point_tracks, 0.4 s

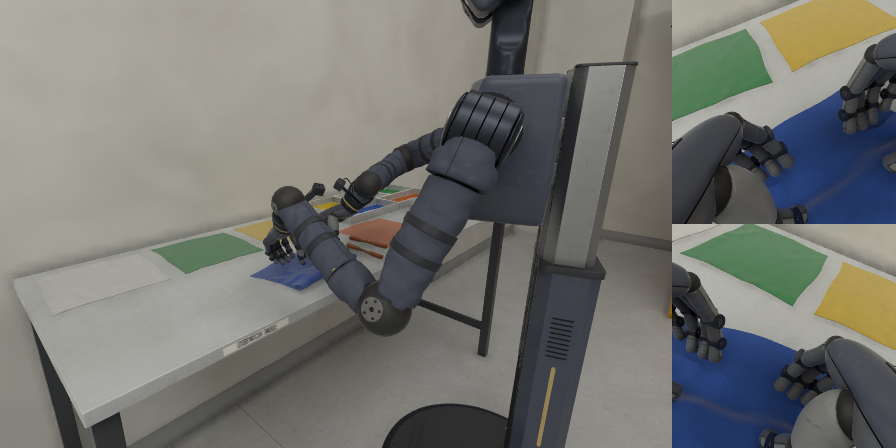R -42 66 1052, -20 98 -4, -78 -14 61, 37, tips 14 20 124, 21 72 125, 4 72 125, -13 73 122, -28 75 109. L -106 88 983, 30 82 49, 69 17 -71, 35, tips 14 -21 125, 21 -71 125, 4 -71 126, -13 -72 122, -28 -74 110. Base. Camera 1211, 0 -96 -29
0: (328.7, 204.9, 1.056)
1: (327.7, 248.4, 1.035)
2: (312.4, 244.8, 1.069)
3: (0.014, 0.020, 0.124)
4: (0.021, 0.072, 0.125)
5: (0.004, 0.072, 0.125)
6: (-0.013, 0.073, 0.122)
7: (-0.028, 0.075, 0.109)
10: (277.6, 218.8, 0.924)
11: (301.2, 259.0, 0.963)
12: (288.4, 254.1, 1.002)
13: (0.014, -0.021, 0.125)
14: (0.021, -0.071, 0.125)
15: (0.004, -0.071, 0.126)
16: (-0.013, -0.072, 0.122)
17: (-0.028, -0.074, 0.110)
base: (0.000, 0.000, 0.000)

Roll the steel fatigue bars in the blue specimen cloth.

0: (320.9, 200.3, 1.075)
1: (323.7, 243.1, 1.063)
2: (307.6, 240.2, 1.092)
3: (0.015, 0.021, 0.124)
7: (-0.027, 0.075, 0.109)
10: (268.7, 214.9, 0.924)
11: (289.3, 257.4, 0.959)
12: (277.2, 252.6, 0.997)
13: (0.015, -0.023, 0.125)
